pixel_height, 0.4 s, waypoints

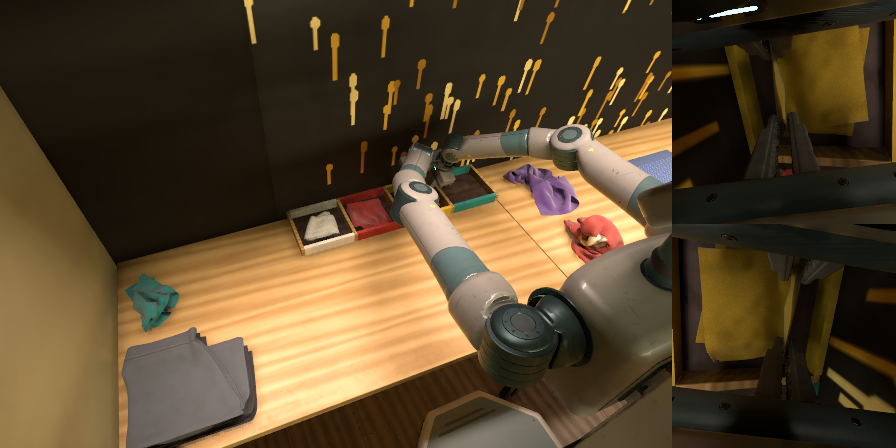R 329 1068 1173, -18 94 30, -31 -34 89, 6. L 240 1062 1140, -7 94 34, 31 34 -89, 14. Base. Camera 1097, -1 73 68, 100 1 0

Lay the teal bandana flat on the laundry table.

R424186033500500500513 L401191037500500500505 B500500500
